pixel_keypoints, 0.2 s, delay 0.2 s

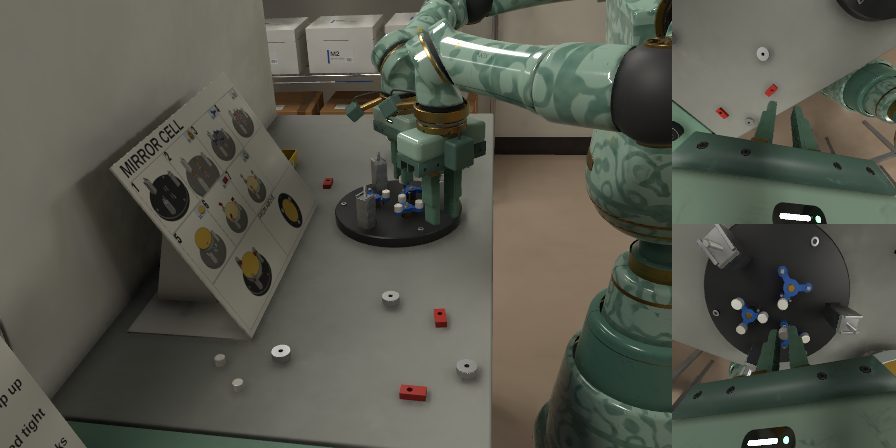R 121 -91 1219, 8 88 47, -50 -38 78, 13. L 143 -18 918, 8 88 47, 85 -31 43, 22. Base. Camera 587, -8 -88 -48

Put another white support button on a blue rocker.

R563333503569430507563425499 L604354500 B500500500
